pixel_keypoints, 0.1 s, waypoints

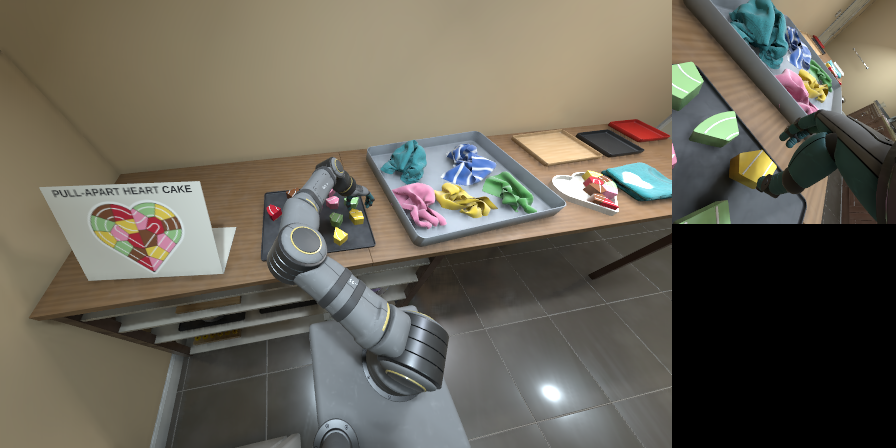R 79 -66 806, 0 62 78, 96 -22 18, 53, tips 13 7 105, 17 73 106, 3 72 105. Base. Head -10 52. Camera 677, 0 -62 -79

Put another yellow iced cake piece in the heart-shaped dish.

R524438515512478515528472513t500500500i500500500 B500500500
